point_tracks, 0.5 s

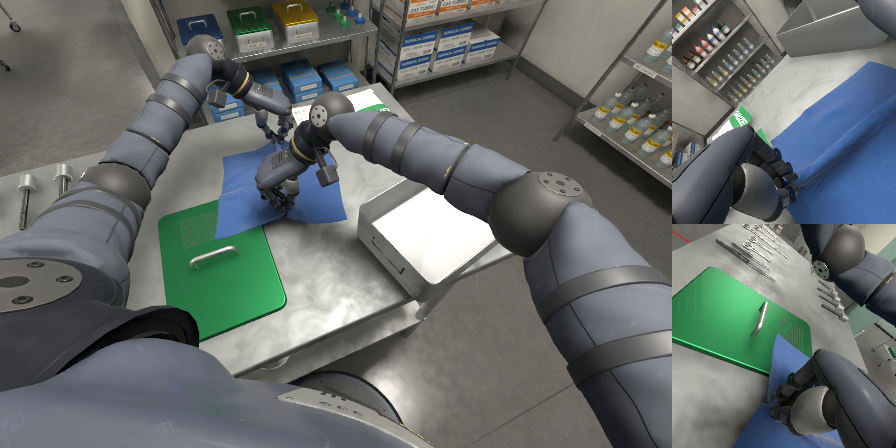R -111 -38 610, -2 56 83, -99 10 -8, 0, tips 15 37 125, 22 50 126, 4 49 126, -13 47 121, -28 49 109. L -137 -211 724, 2 56 83, -99 12 -6, 0, tips 15 -33 124, 22 -46 124, 4 -44 124, -12 -47 122, -28 -49 109. Camera 538, 0 -55 -83
0: (272.2, 162.4, 0.510)
1: (286.4, 204.1, 0.611)
2: (276.7, 205.0, 0.609)
3: (0.015, 0.037, 0.125)
4: (0.022, 0.050, 0.126)
5: (0.004, 0.049, 0.126)
6: (-0.013, 0.047, 0.121)
7: (-0.028, 0.049, 0.109)
10: (269.2, 91.6, 0.625)
11: (275.0, 137.3, 0.724)
12: (283.2, 136.5, 0.725)
13: (0.015, -0.033, 0.124)
14: (0.022, -0.046, 0.124)
15: (0.004, -0.044, 0.124)
16: (-0.012, -0.047, 0.122)
17: (-0.028, -0.049, 0.109)

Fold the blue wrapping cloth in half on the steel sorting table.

0: (276.1, 157.3, 0.503)
1: (289.4, 199.9, 0.604)
2: (279.6, 201.1, 0.602)
3: (0.016, 0.053, 0.120)
4: (0.020, 0.042, 0.123)
5: (0.004, 0.043, 0.124)
10: (269.1, 87.2, 0.618)
11: (275.1, 134.1, 0.717)
12: (283.3, 133.1, 0.718)
13: (0.017, -0.043, 0.121)
14: (0.020, -0.041, 0.122)
15: (0.004, -0.043, 0.123)
